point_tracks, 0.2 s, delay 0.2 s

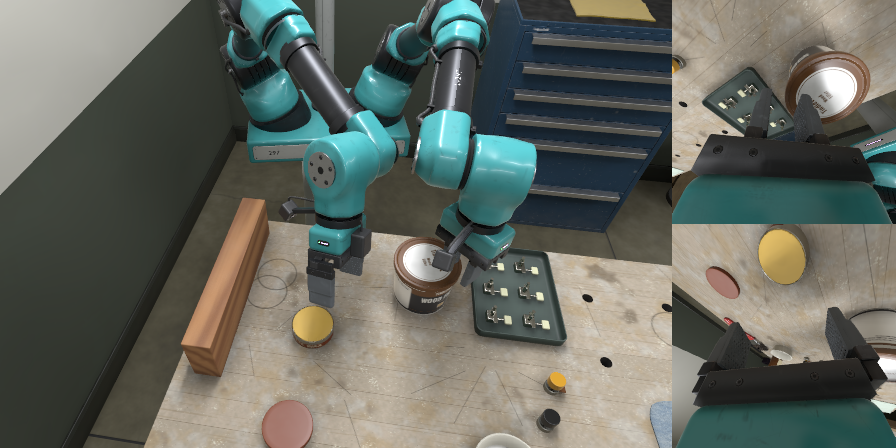R 2 89 706, -2 92 40, 44 -35 83, 94. L 198 69 712, -7 74 67, -64 -55 54, 30. Camera 694, 1 -69 -72
0: (337.9, 208.8, 0.657)
1: (319.3, 297.6, 0.659)
2: (351.2, 264.2, 0.753)
10: (482.2, 209.1, 0.632)
11: (447.7, 257.0, 0.726)
12: (472.7, 276.2, 0.699)

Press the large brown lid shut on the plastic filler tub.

0: (331.3, 225.0, 0.644)
1: (328.8, 319.5, 0.627)
2: (323.4, 283.2, 0.735)
10: (465.8, 203.3, 0.640)
11: (436.4, 249.5, 0.738)
12: (460.5, 268.1, 0.711)
